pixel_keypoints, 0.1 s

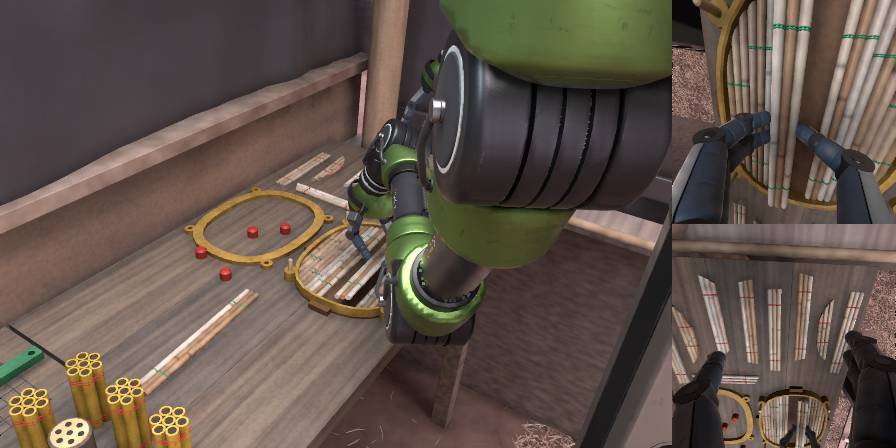R 222 -214 1343, -5 85 52, 90 27 -34, 126, tips 0 -75 146, 12 74 147, -12 74 147. L 77 61 1117, 12 89 44, -84 -14 52, 26, tips 0 21 145, 12 -22 146, -12 -21 146. Base. Camera 675, 5 -85 -53

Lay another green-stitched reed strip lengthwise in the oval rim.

R605279500 L533466504531549502549555505t500498499i500502500m500502500 B500500500
